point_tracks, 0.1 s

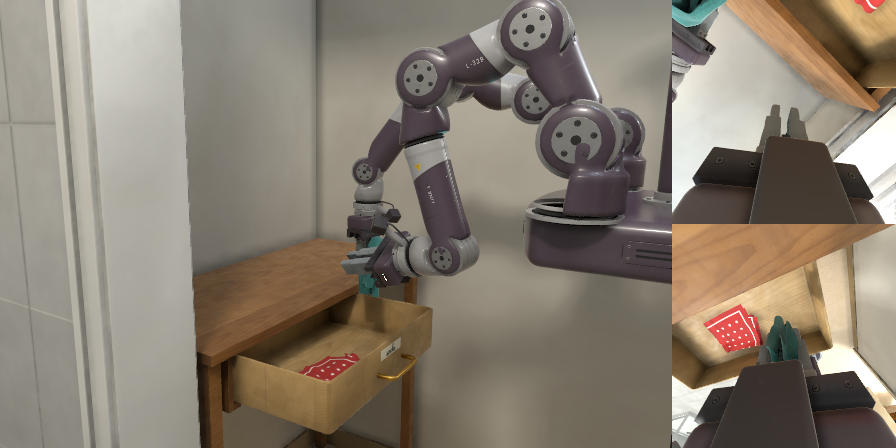R 75 98 1278, 1 98 19, 68 -14 72, 20. L 31 73 1025, -70 12 70, -49 63 -60, 13. Base. Camera 1203, 0 -98 -18
0: (367.1, 214.4, 1.256)
1: (361.4, 266.5, 1.264)
2: (372.3, 263.1, 1.293)
10: (401.7, 256.8, 0.941)
11: (347.2, 267.8, 1.015)
12: (355.7, 255.8, 1.035)
base: (0.000, 0.000, 0.000)

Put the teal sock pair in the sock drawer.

0: (369.2, 225.9, 1.266)
1: (365.8, 277.0, 1.280)
2: (373.8, 273.7, 1.303)
10: (401.7, 256.8, 0.941)
11: (347.3, 267.8, 1.015)
12: (355.7, 255.8, 1.035)
